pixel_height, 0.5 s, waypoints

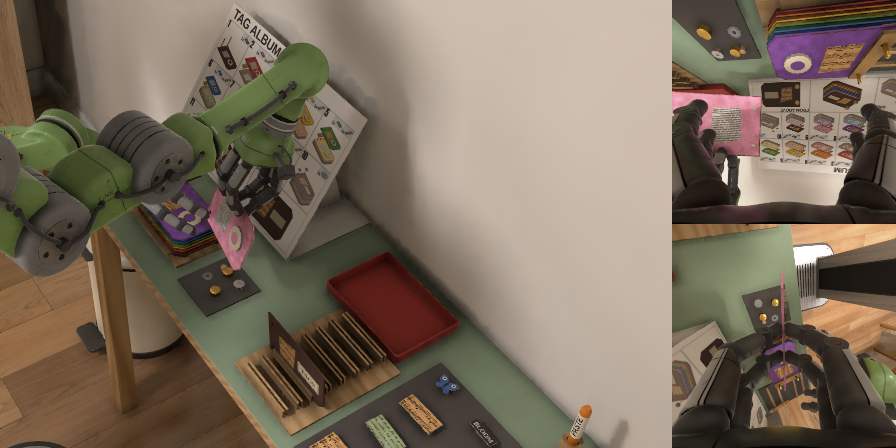R -75 1053 1125, -34 93 -16, -84 -38 -39, 0, tips 19 -6 146, 18 6 146, -18 6 145, -18 -7 146. L -180 1099 1196, 68 65 34, -46 2 89, 126, tips 18 89 137, 18 -88 137, -18 -89 138, -18 89 138. Base. Camera 1239, 5 70 72, 100 -8 0

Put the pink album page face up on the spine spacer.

R213177193499502504500t500513494i500483491m500483491r500517491 L186198159516506471500t500500500i500499500m500499500r500501500 B500500500
